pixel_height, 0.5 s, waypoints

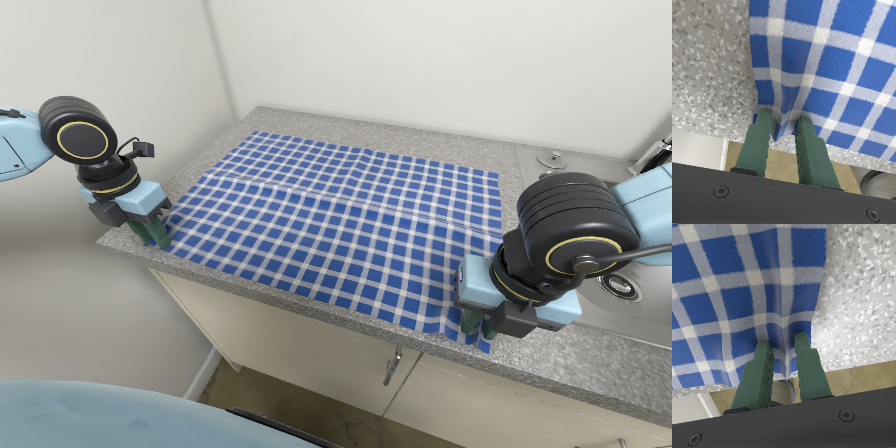R 200 381 165, 0 100 1, 96 0 -29, 20. L -325 381 327, 1 100 -1, 96 -1 -28, 22. Camera 395, 0 72 69, 100 0 0

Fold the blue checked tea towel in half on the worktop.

R491329015500500500524 L147236015500500500522
